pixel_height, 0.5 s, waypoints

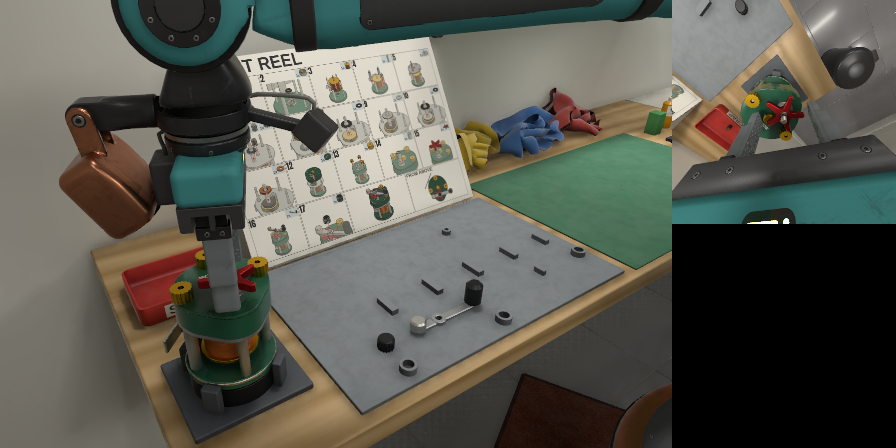R -100 259 376, 0 100 0, 14 0 -99, 64. Camera 409, -1 49 87, 100 2 0

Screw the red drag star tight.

R226271150499354499500
